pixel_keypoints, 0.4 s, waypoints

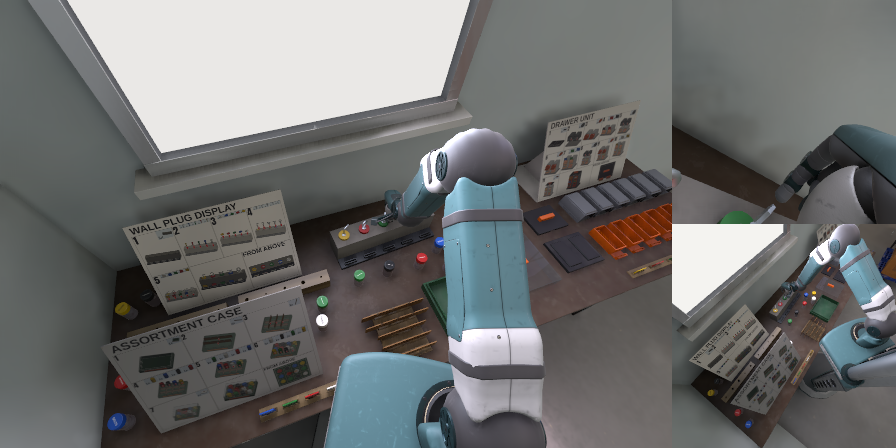R 173 -36 1004, 0 46 89, -1 -89 46, 19, tips 14 23 124, 15 72 126, 7 43 74. Base. Camera 910, 0 -58 -82

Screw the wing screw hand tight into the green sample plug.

R560442475554485472553463482t503486501i500509500m500500500 B500500500
